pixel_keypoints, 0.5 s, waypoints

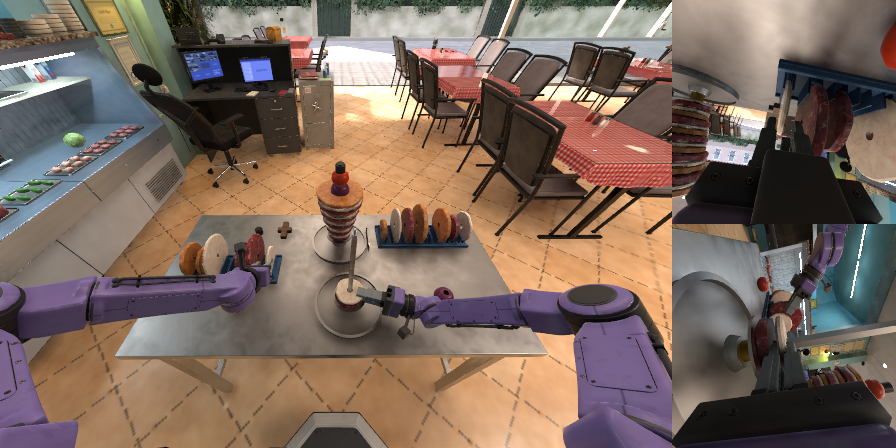R 75 213 681, -96 -19 19, 0 -71 -70, 9. L -235 137 725, -1 -8 100, -100 1 -1, 23. Base. Head 0 45. Camera 720, 0 -71 -70

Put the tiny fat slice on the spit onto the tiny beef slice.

R564617496524607502525596489 L413580501420562501434562501 B500500500
